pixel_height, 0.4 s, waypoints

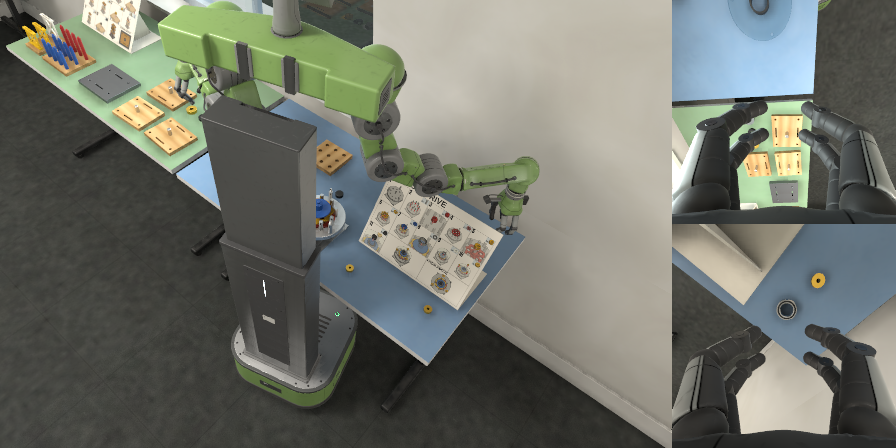R 597 1300 1059, -1 100 0, -5 0 100, 48, tips 18 -32 147, 18 32 147, -18 32 147, -18 -32 147. L -449 1113 1452, 0 100 0, -71 0 -71, 37, tips 18 26 147, 18 -26 147, -18 -26 146, -18 26 146. Base. Camera 1462, 3 78 63, 100 -4 0

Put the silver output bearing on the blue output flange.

R485245030500501499500i500500500m500500500r500500500 L194095348500500500501i500500500m500500500r500499500 B500500500
